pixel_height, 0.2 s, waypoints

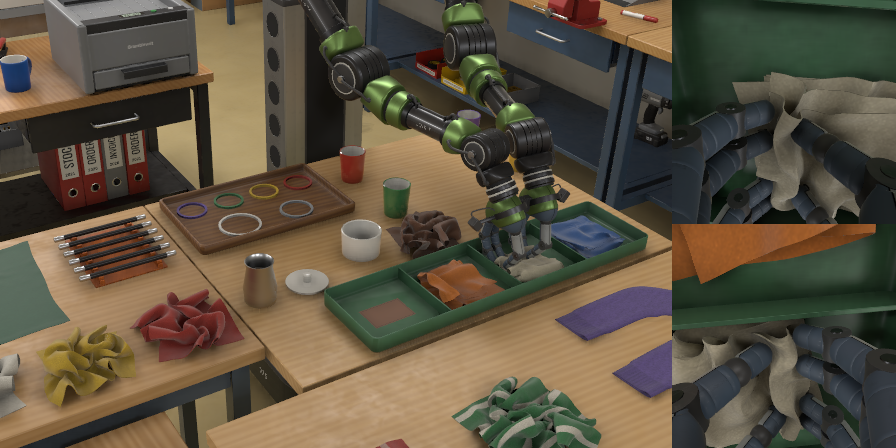R 351 979 1548, 5 99 10, -54 -5 84, 14, tips 0 -17 145, 12 15 146, -12 15 146. L 408 981 1586, -10 100 0, 50 5 -86, 11, tips 0 13 144, 12 -15 146, -12 -14 147. Base. Camera 1003, 1 50 86, 100 -1 0

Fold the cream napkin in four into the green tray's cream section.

R502252037500500500501t500500500i500500500m500500500 L526245033500500500503t500503501i500499500m500500500 B500500500
